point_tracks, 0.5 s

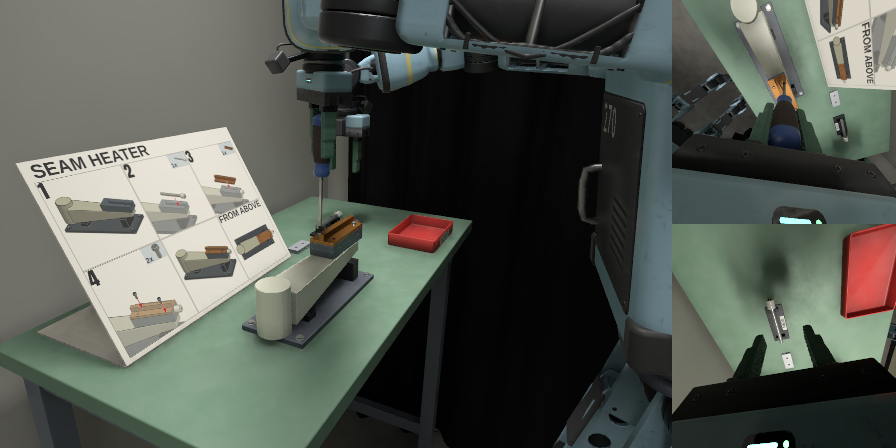R 19 -140 1099, 0 95 32, 89 15 -43, 52. L -22 -124 751, -2 94 34, -44 -31 84, 29. Base. Camera 1239, 1 -94 -33
0: (343.4, 113.6, 1.060)
1: (329.7, 163.3, 1.115)
2: (356.7, 166.2, 1.083)
10: (322.2, 70.5, 0.710)
11: (315.4, 145.0, 0.772)
12: (327.8, 150.2, 0.730)
base: (0.000, 0.000, 0.000)

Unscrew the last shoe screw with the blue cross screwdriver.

0: (343.2, 113.7, 1.060)
1: (329.5, 163.4, 1.115)
2: (356.5, 166.2, 1.084)
10: (322.1, 66.6, 0.710)
11: (318.1, 143.0, 0.758)
12: (324.3, 144.9, 0.742)
